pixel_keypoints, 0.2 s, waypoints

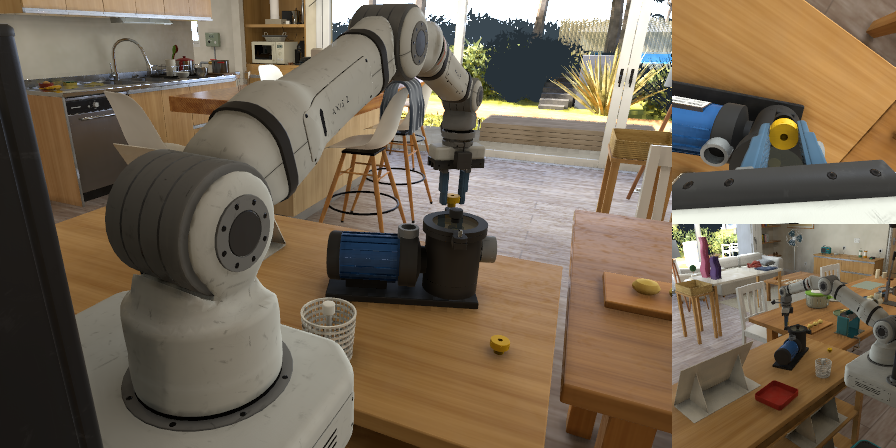R 258 -56 1079, 0 93 36, 99 -6 16, 31. Base. Camera 528, 1 -93 -36

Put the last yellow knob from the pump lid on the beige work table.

R619381500611460501618460499 B500500500
